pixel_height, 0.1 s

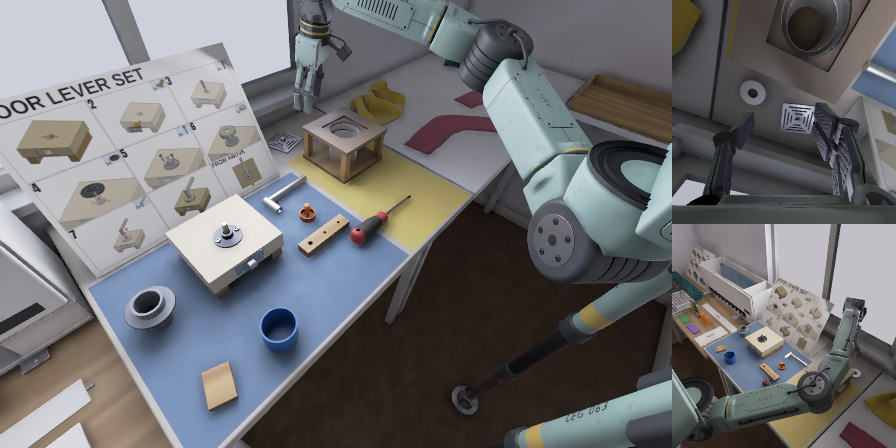R -47 373 754, -8 100 5, -36 2 -93, 74. Base. Camera 504, 3 75 67, 100 -4 0

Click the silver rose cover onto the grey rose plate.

R316094119495504492500 B500500500
